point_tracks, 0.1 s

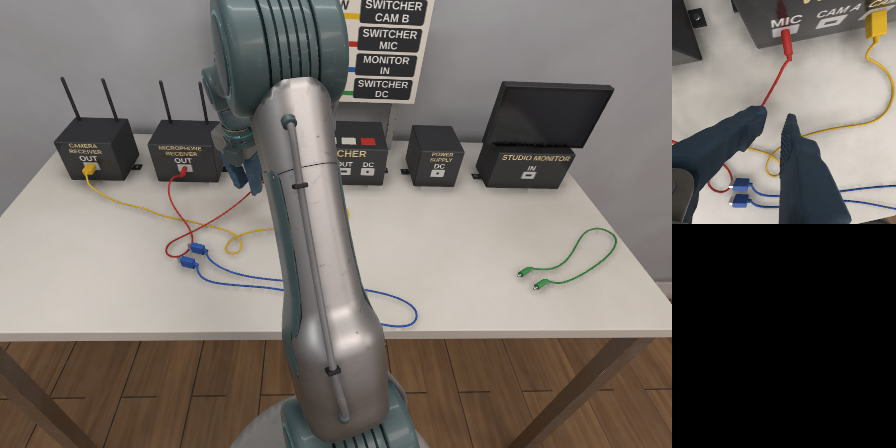R -180 -82 894, 2 64 77, 90 32 -29, 23. Base. Camera 637, 5 -73 -68
0: (242.7, 142.8, 0.801)
1: (245.3, 182.8, 0.900)
2: (261.6, 188.6, 0.888)
base: (0.000, 0.000, 0.000)

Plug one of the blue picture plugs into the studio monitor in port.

0: (235.2, 145.1, 0.792)
1: (239.8, 185.6, 0.891)
2: (255.7, 193.1, 0.874)
